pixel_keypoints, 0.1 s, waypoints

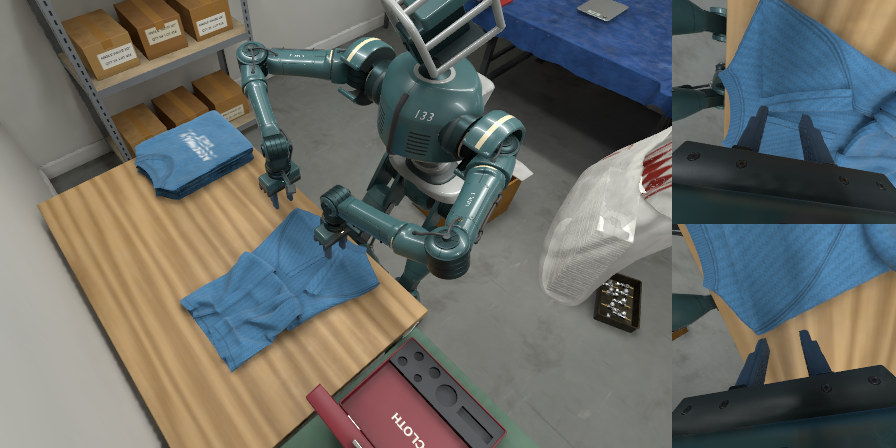R -158 -70 1260, -1 61 80, -76 51 -40, 40. L -2 71 1175, -1 61 79, -75 52 -41, 41. Base. Camera 1871, 0 -60 -80

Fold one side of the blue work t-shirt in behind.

R444418509456453508440468508 L503499533494546530509528530 B500500500
